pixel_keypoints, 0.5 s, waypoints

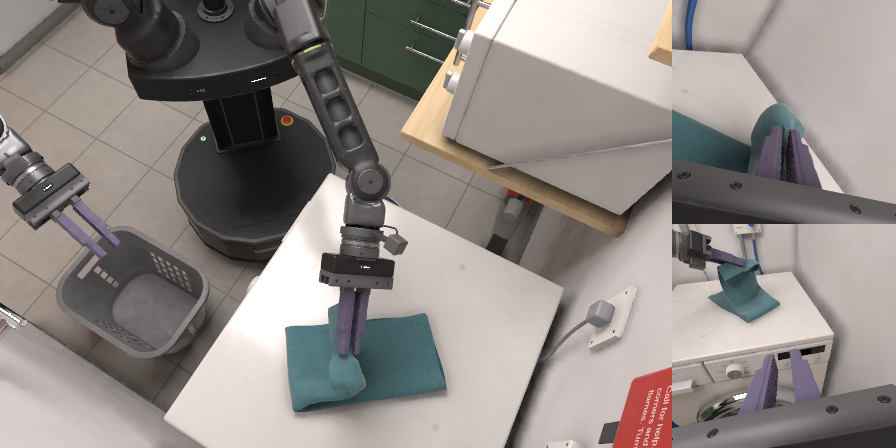R -396 39 864, 68 72 18, -56 66 -50, 18. L 20 195 803, -12 99 0, -90 -11 -43, 9. Camera 1810, 1 -44 -90

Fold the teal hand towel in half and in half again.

R218457500 L478559443462676443476676441
